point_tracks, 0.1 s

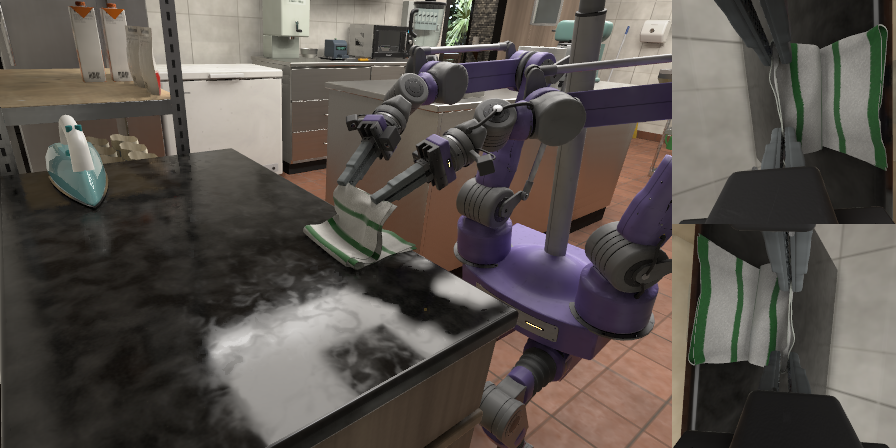R 19 -74 764, -51 77 -39, -43 -62 -65, 9. L 72 -39 697, -82 55 -15, 35 70 62, 3. Camera 1140, 4 -91 -42
0: (377.1, 135.9, 0.811)
1: (349.0, 187.2, 0.774)
2: (342.3, 176.4, 0.755)
10: (436.8, 160.6, 0.715)
11: (381.0, 204.0, 0.704)
12: (377.1, 193.8, 0.690)

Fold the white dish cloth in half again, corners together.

0: (371.4, 127.8, 0.796)
1: (342.2, 179.3, 0.757)
2: (335.7, 168.7, 0.740)
10: (431.6, 152.9, 0.700)
11: (374.5, 197.1, 0.688)
12: (370.2, 186.0, 0.674)
